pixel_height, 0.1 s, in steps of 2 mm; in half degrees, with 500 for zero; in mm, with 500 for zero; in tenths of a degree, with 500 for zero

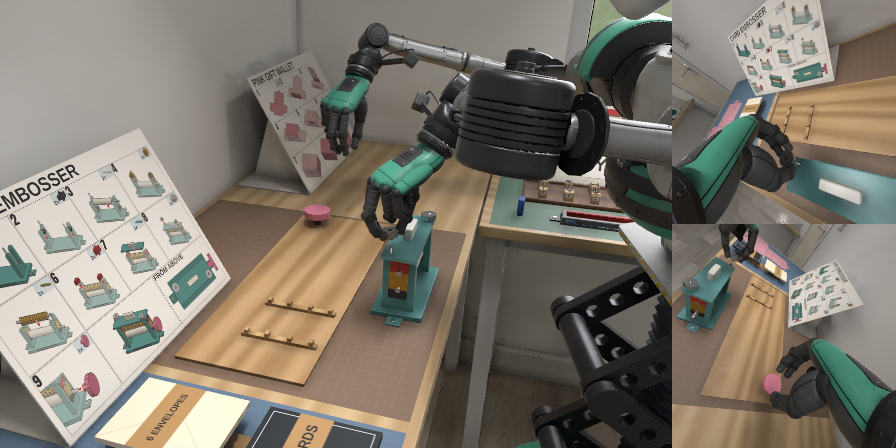R 28 381 1203, 0 100 -1, -58 -1 -81, 28, tips 15 25 124, 23 69 126, 6 68 126, -10 40 66, -21 39 60. L 87 404 858, 0 100 0, 93 1 37, 17, tips 15 -30 124, 23 -62 125, 5 -63 125, -10 -43 56, -22 -42 51. Base. Camera 1295, 0 42 91, 100 -1 0

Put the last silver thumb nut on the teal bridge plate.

R347145457500500500499t499499500i500500500m500500500r500500499l500500500 L390228444501500501485t502480493i498511496m500510496r500500500l501500500 B500500500
